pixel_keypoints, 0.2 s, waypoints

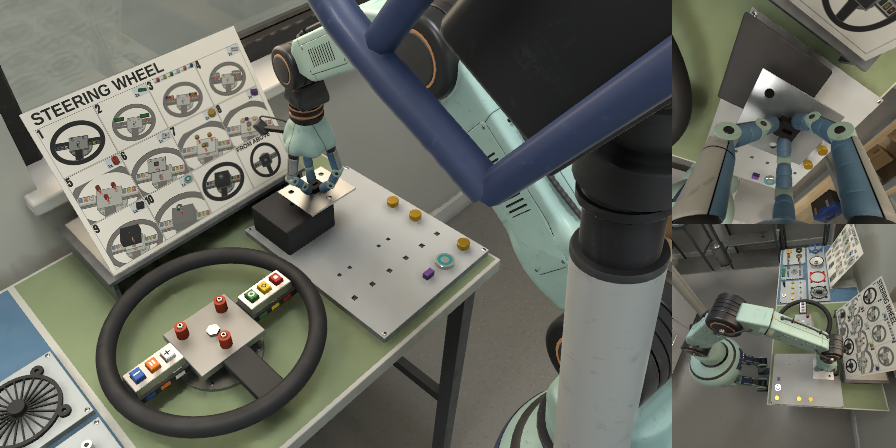R -42 -74 1142, 5 73 68, 72 -50 48, 19, tips 0 -15 145, 16 9 146, -16 9 146. Base. Camera 823, -5 -73 -68

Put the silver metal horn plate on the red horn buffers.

R461376479462459484471451478t500506497i481495490m519495490 B500500500
